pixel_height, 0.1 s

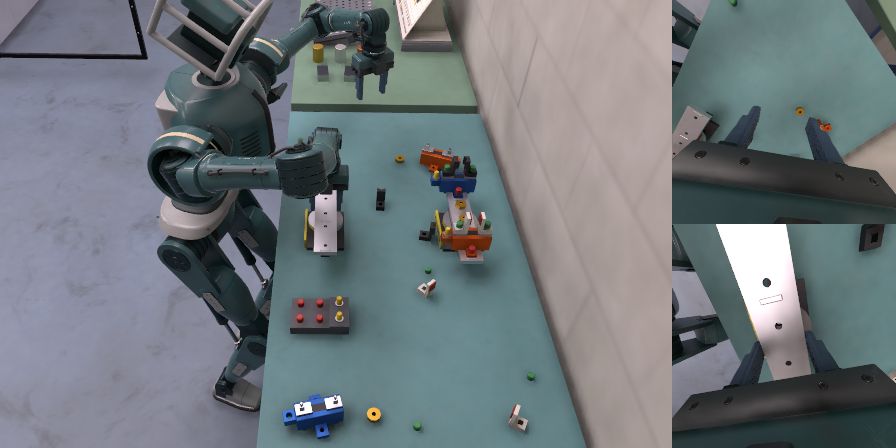R -10 1011 1086, -1 100 0, 100 1 1, 56. L 115 881 1427, 1 100 -1, 88 0 47, 64. Base. Camera 1110, 1 70 71, 100 -2 0

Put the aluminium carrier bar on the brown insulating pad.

R325205097500500500490 L370091229 B500500500
